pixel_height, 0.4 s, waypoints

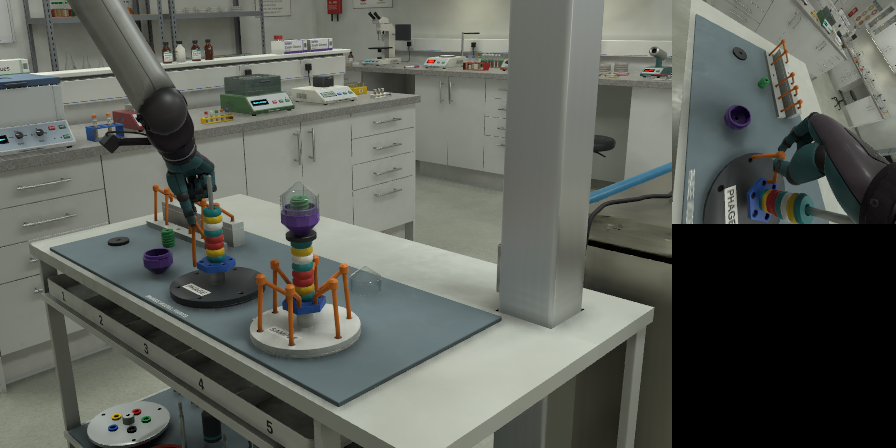R -271 352 1237, 14 99 -1, -6 2 100, 2, tips 15 35 124, 16 59 125, 7 45 63, -10 43 56, -22 42 51. Base. Camera 486, -1 29 96, 100 3 0

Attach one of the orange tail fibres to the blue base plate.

R192218129500500499498t501510497i501491497m500500501r500500500l501500500 B500500500
